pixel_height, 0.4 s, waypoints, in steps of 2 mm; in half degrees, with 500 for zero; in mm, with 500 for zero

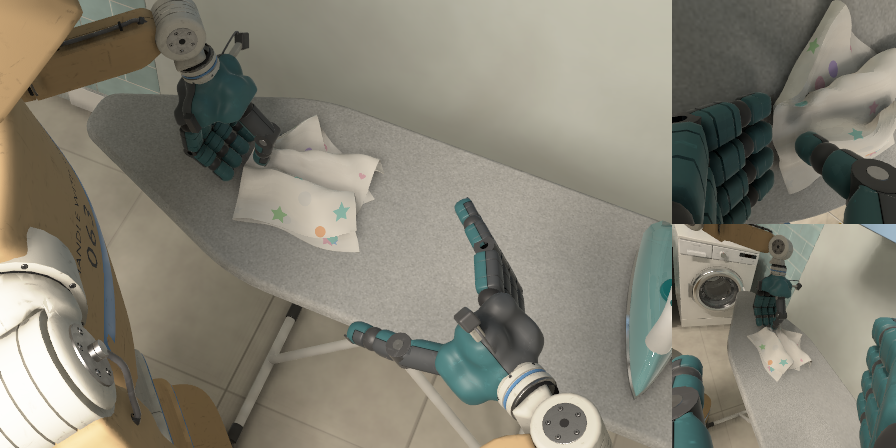R 157 1035 535, -48 34 81, 74 -34 58, 156, tips 0 -96 181, 43 93 184, 14 93 184, -14 93 184, -43 93 184. L -79 1314 917, 35 93 -14, 85 -38 -37, 21, tips 0 25 180, 43 -22 184, 14 -22 184, -14 -22 184, -43 -22 184. Camera 2240, 4 86 51, 100 -5 0

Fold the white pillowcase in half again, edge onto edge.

R423284603500500500500t500500500i500500500m500500500r500500500l500500500 L245134484501516502534t500519500i500482500m500482500r500482500l500482500
